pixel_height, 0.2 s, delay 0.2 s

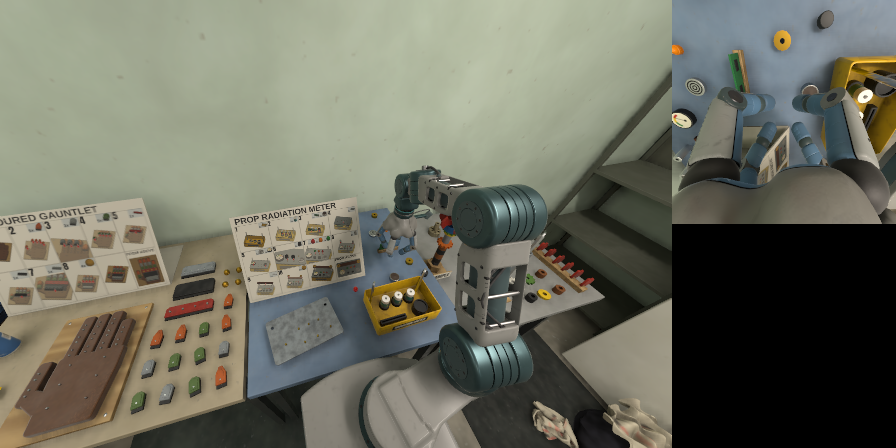R 207 607 534, -1 100 -1, -51 -1 -86, 39, tips 0 -29 157, 28 0 157, 0 29 157, -29 0 157. Base. Camera 724, 0 68 74, 100 0 0

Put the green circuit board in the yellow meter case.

R391233108501500500501t500500500i500500500m500501500r499500500 B500500500
